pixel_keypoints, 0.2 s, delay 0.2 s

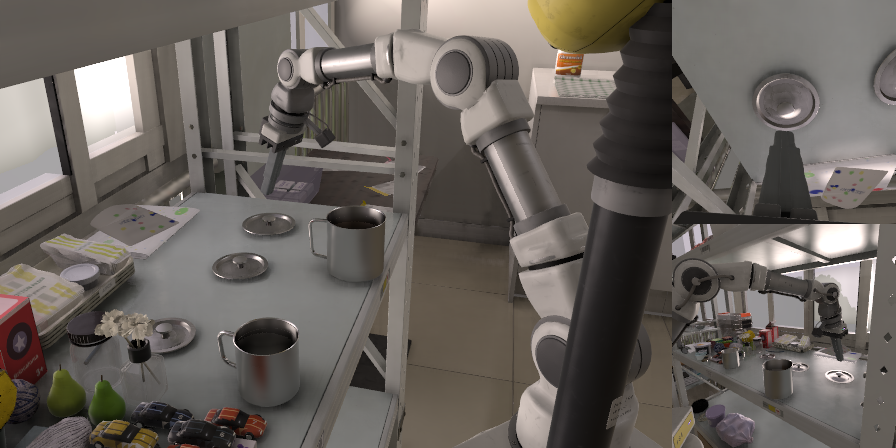R -129 -70 1126, -29 78 56, -54 35 -77, 0. Camera 485, 0 -91 -41

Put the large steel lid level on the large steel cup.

R446365498442439513421453488
